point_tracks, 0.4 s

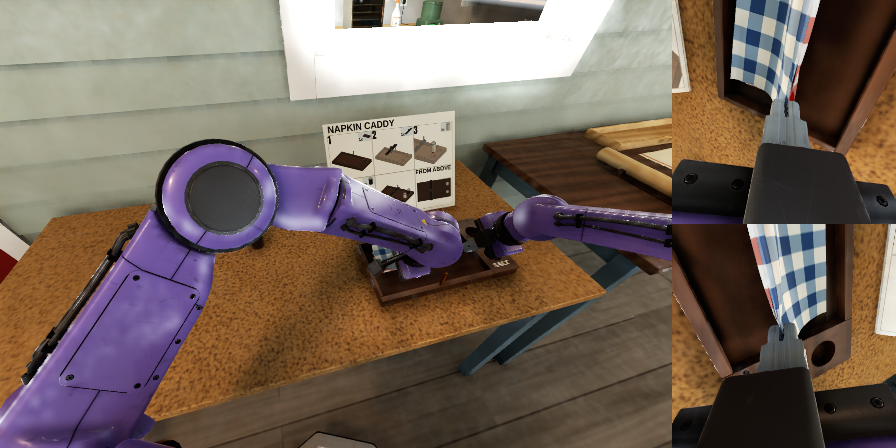R 346 57 660, -13 33 93, -22 -93 30, 2. L 137 95 620, -13 34 93, 23 93 -30, 2. Base. Camera 574, 0 -71 -70
0: (504.3, 231.0, 0.548)
1: (471.2, 249.3, 0.657)
2: (467.9, 241.1, 0.664)
10: (411.9, 250.7, 0.508)
11: (392.9, 266.9, 0.617)
12: (390.2, 258.1, 0.623)
base: (0.000, 0.000, 0.000)

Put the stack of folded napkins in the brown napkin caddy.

0: (503.8, 252.9, 0.557)
1: (471.0, 265.8, 0.668)
2: (468.1, 258.2, 0.673)
10: (413.0, 275.1, 0.518)
11: (394.3, 284.9, 0.629)
12: (391.9, 276.7, 0.634)
